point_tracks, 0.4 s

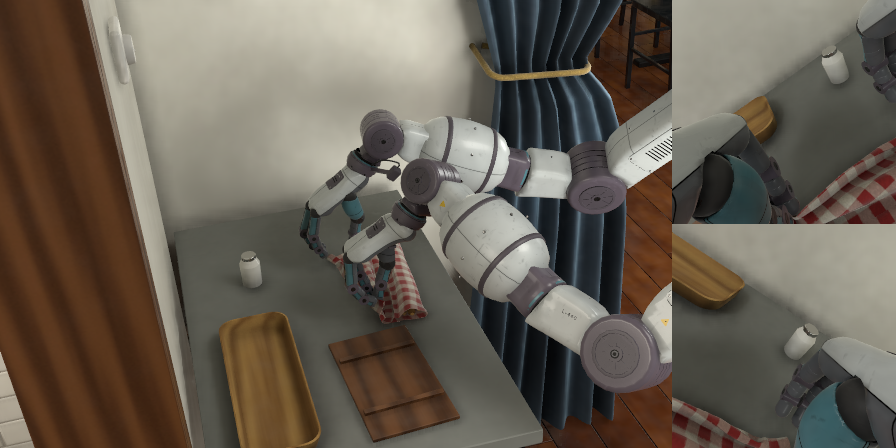R 1 43 1878, 9 85 52, -98 18 -11, 40, tips 21 28 153, 30 88 155, 5 88 155. L 69 127 1715, 9 85 52, 98 -18 12, 0, tips 16 -50 153, 30 -61 154, 5 -64 155. Base. Camera 1912, -9 -85 -52
0: (329.7, 193.2, 1.816)
1: (349.5, 241.2, 1.882)
2: (321.1, 246.4, 1.875)
3: (0.021, 0.028, 0.153)
4: (0.030, 0.088, 0.155)
5: (0.005, 0.088, 0.155)
10: (367.0, 236.5, 1.654)
11: (376.8, 289.5, 1.717)
12: (366.4, 291.5, 1.714)
13: (0.016, -0.050, 0.153)
14: (0.030, -0.061, 0.154)
15: (0.005, -0.064, 0.155)
base: (0.000, 0.000, 0.000)

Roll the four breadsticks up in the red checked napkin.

0: (330.4, 201.3, 1.826)
1: (350.2, 248.8, 1.892)
2: (321.2, 254.0, 1.884)
3: (0.021, 0.027, 0.154)
5: (0.005, 0.089, 0.155)
10: (367.0, 236.4, 1.654)
11: (376.7, 289.4, 1.717)
12: (366.4, 291.4, 1.714)
13: (0.025, -0.082, 0.139)
14: (0.028, -0.040, 0.144)
15: (0.007, -0.052, 0.149)
